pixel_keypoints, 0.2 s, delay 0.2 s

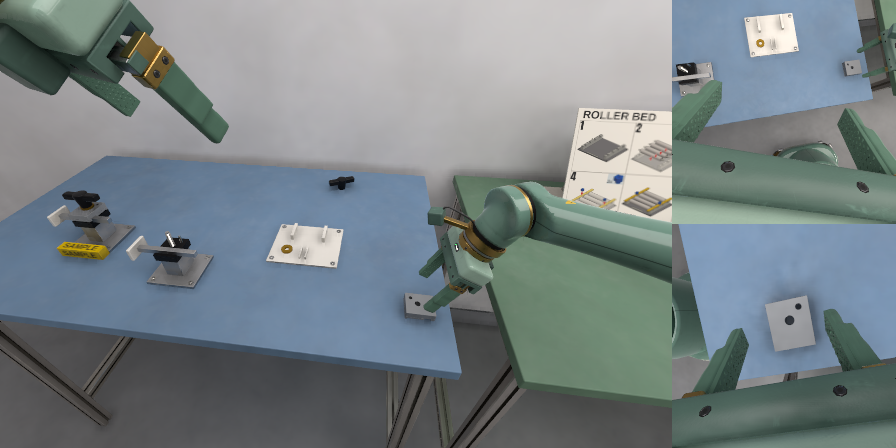R 176 120 573, -44 67 60, 11 -62 78, 72. L -159 -104 283, 25 31 92, 88 32 -34, 110. Base. Camera 1376, 0 -78 -63

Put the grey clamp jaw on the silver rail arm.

R625553542586637542581581536 L168136501
